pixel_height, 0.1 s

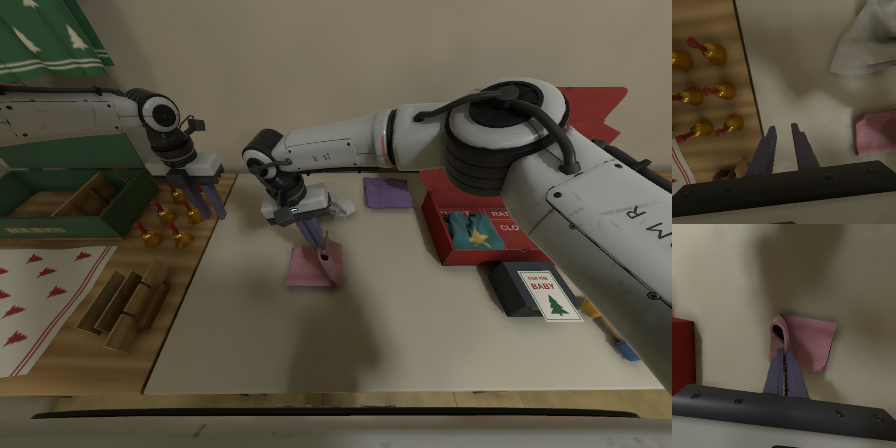R -40 452 316, 27 96 0, -96 27 1, 4. L -315 427 395, -1 100 0, 100 1 -1, 28. Base. Head 0 50. Camera 551, 0 77 64, 100 0 0

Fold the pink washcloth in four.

R312246086500500507496 L214213124500500500500 B500500500 E500500
